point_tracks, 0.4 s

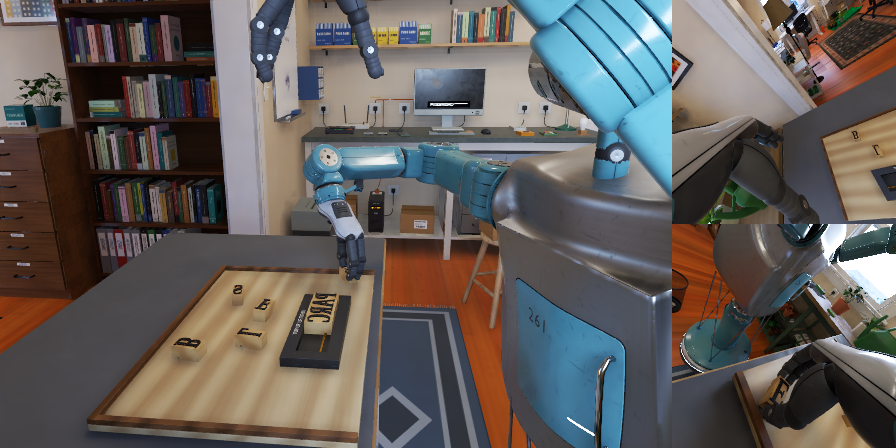R 26 90 1003, 1 96 30, 37 27 -89, 41, tips 15 19 124, 21 75 126, 4 75 125. L -15 -161 511, 1 96 29, 96 -9 26, 96, tips 15 12 123, 21 -106 124, 4 -106 125. Base. Camera 1280, -1 -96 -29
0: (347.6, 210.2, 0.967)
1: (342.1, 262.2, 1.030)
2: (353.9, 272.8, 0.976)
3: (0.015, 0.019, 0.124)
4: (0.021, 0.075, 0.126)
5: (0.004, 0.075, 0.125)
10: (317.6, -64.6, 0.476)
11: (373.2, 66.0, 0.527)
12: (264.1, 67.2, 0.496)
13: (0.015, 0.012, 0.123)
14: (0.021, -0.106, 0.124)
15: (0.004, -0.106, 0.125)
base: (0.000, 0.000, 0.000)

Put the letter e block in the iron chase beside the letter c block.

0: (345.7, 196.3, 0.934)
1: (340.5, 252.0, 0.990)
2: (351.5, 259.6, 0.952)
3: (0.016, 0.038, 0.120)
4: (0.021, 0.062, 0.122)
5: (0.004, 0.067, 0.123)
10: (317.7, -64.6, 0.476)
11: (373.3, 66.0, 0.527)
12: (264.2, 67.2, 0.496)
